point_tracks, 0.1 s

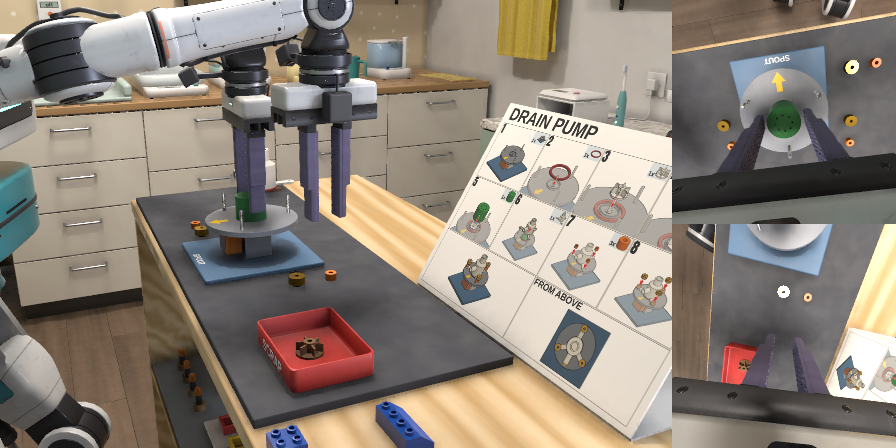R -14 -20 901, 0 95 32, 89 -15 44, 29. L -135 -40 1078, 0 95 32, -39 -29 88, 60. Camera 416, 0 -95 -32
0: (323.6, 117.9, 0.863)
1: (307.8, 210.5, 0.891)
2: (340.5, 205.4, 0.912)
10: (246.5, 122.5, 1.040)
11: (243.2, 191.4, 1.113)
12: (257.2, 204.4, 1.043)

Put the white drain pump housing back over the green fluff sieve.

0: (323.6, 117.9, 0.863)
1: (307.8, 210.6, 0.890)
2: (340.5, 205.4, 0.912)
10: (246.0, 113.5, 1.035)
11: (242.7, 183.3, 1.108)
12: (256.8, 195.8, 1.038)
